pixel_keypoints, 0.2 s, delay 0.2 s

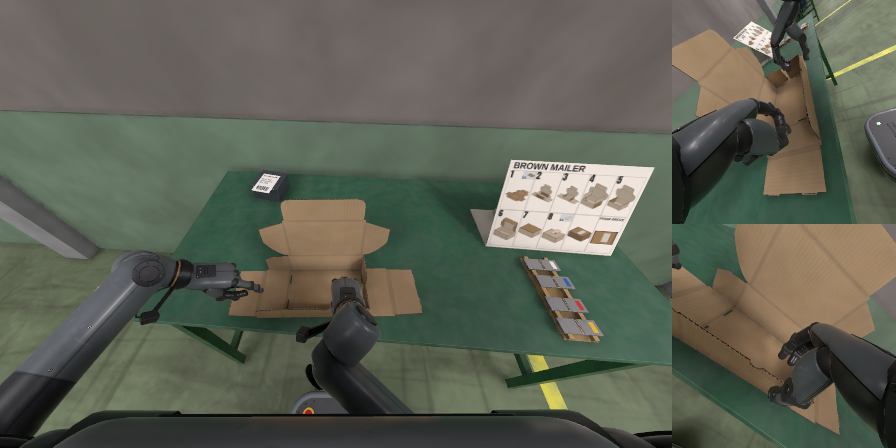R 11 209 583, 0 60 80, -1 -80 60, 45, tips 17 16 123, 26 78 125, 6 78 124, -15 78 121. L -266 187 594, 9 63 77, -93 33 -16, 0, tips 35 -77 94, 30 -110 120, 6 -40 65, -13 -37 59. Base. Head 0 49. Camera 667, 0 -66 -75

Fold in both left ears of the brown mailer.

R502603543501643541501611531t500500500i500500500m500500500r500500500 L376573499t500500501i500501500m500500501r500500501 B500500500 E499500
